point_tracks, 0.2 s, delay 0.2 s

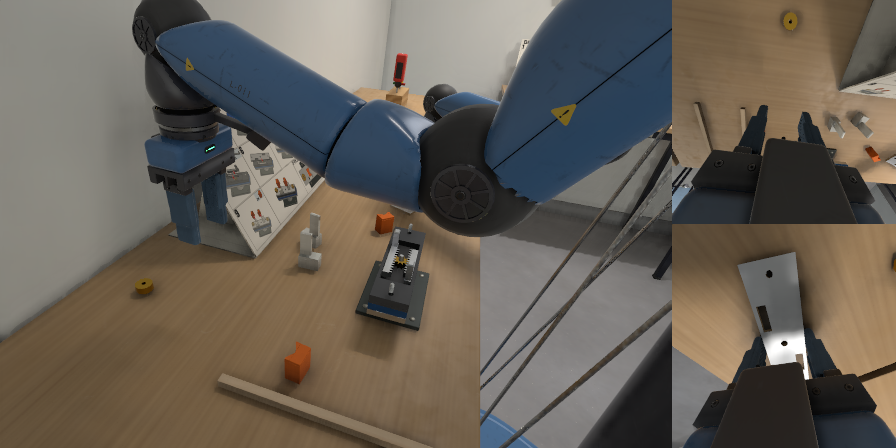R 214 -75 932, -6 85 52, -74 -39 55, 56. L -174 -1 493, -6 85 53, 37 -47 80, 45. Base. Camera 426, 6 -85 -52
0: (430.8, 146.7, 0.869)
1: (434.9, 198.3, 0.912)
2: (408.4, 187.8, 0.953)
10: (189.5, 133.1, 0.430)
11: (217.5, 211.0, 0.520)
12: (185.1, 234.4, 0.467)
base: (0.000, 0.000, 0.000)

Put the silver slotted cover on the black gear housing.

0: (434.5, 133.2, 0.845)
1: (436.6, 186.1, 0.890)
2: (412.9, 177.2, 0.925)
10: (189.4, 133.1, 0.430)
11: (217.5, 211.0, 0.519)
12: (185.1, 234.4, 0.467)
